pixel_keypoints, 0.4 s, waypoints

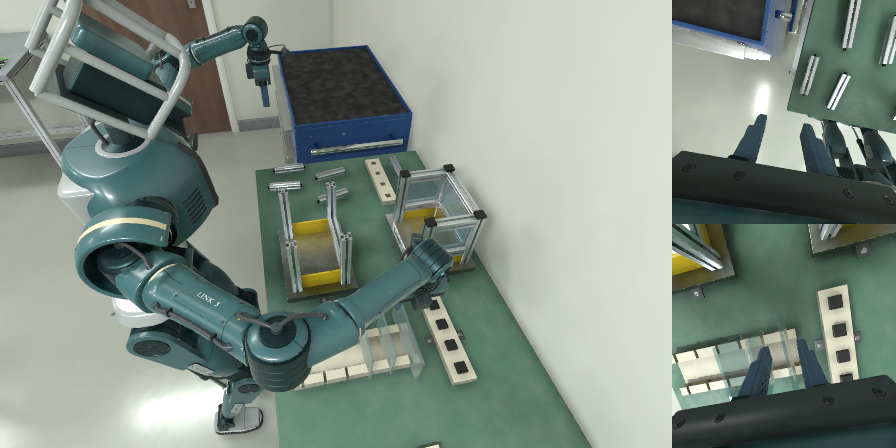R 156 174 828, -4 53 85, 98 -15 14, 32. L -227 -405 1207, 0 68 74, 19 72 -66, 43. Base. Camera 857, 0 -69 -73

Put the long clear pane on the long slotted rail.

R577604550555635544576629543 L424257500 B500500500
